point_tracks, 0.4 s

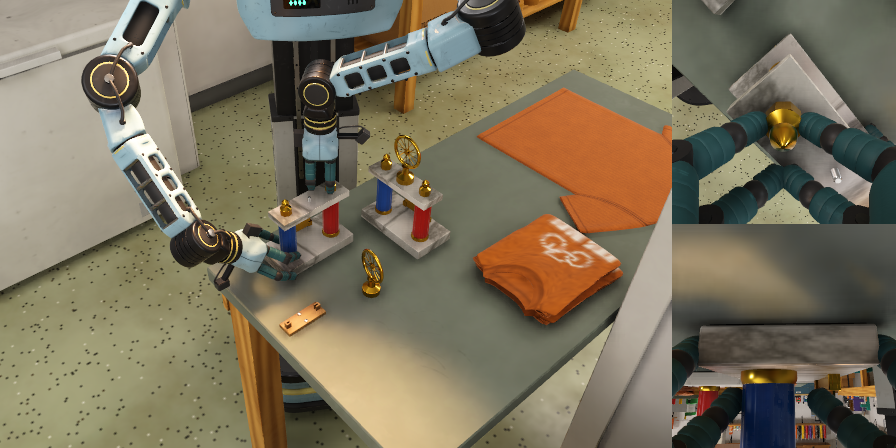R -111 60 1354, 60 12 79, -64 -52 57, 90, tips 19 -50 131, 19 56 130, -19 23 130, -19 -33 131. L -29 -79 1325, 0 74 67, -1 67 -74, 15, tips 18 15 130, 19 -16 130, -19 -5 130, -19 5 130. Base. Camera 985, 0 -74 -67
0: (236.2, 247.7, 1.259)
1: (296.1, 268.2, 1.323)
2: (263.3, 238.4, 1.385)
3: (0.019, -0.050, 0.131)
4: (0.019, 0.056, 0.130)
5: (-0.019, 0.023, 0.130)
6: (-0.019, -0.033, 0.131)
10: (319.3, 131.4, 1.244)
11: (319.8, 188.0, 1.312)
12: (320.3, 176.8, 1.338)
13: (0.018, 0.015, 0.130)
14: (0.019, -0.016, 0.130)
15: (-0.019, -0.005, 0.130)
16: (-0.019, 0.005, 0.130)
base: (0.000, 0.000, 0.000)

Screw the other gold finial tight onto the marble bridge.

0: (235.8, 247.3, 1.260)
1: (293.7, 265.8, 1.327)
2: (264.9, 239.8, 1.382)
3: (0.019, -0.045, 0.132)
4: (0.018, 0.042, 0.132)
5: (-0.019, 0.044, 0.132)
6: (-0.019, -0.043, 0.132)
10: (320.0, 127.8, 1.248)
11: (319.2, 181.8, 1.322)
12: (323.1, 175.9, 1.336)
13: (0.018, -0.005, 0.120)
14: (0.019, 0.015, 0.112)
15: (-0.019, 0.024, 0.109)
16: (-0.019, -0.024, 0.109)
